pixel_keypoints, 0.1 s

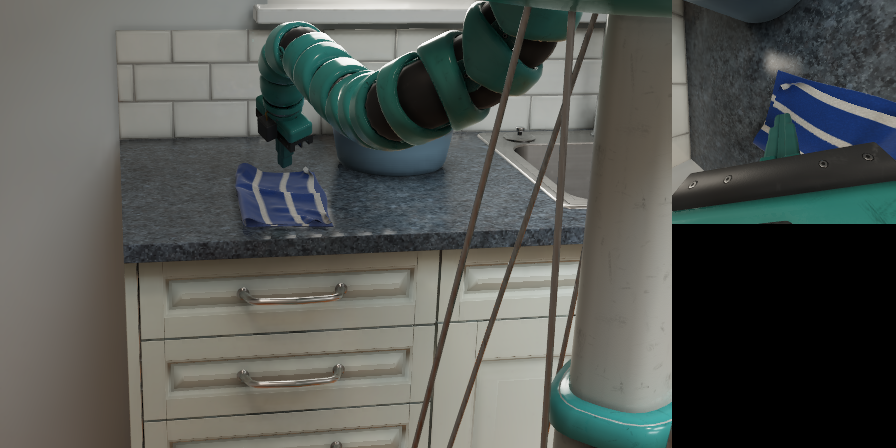R -92 -116 2002, -2 66 75, 58 62 -53, 0. Camera 591, 3 -94 -33

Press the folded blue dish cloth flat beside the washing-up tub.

R446341512445407512450418512
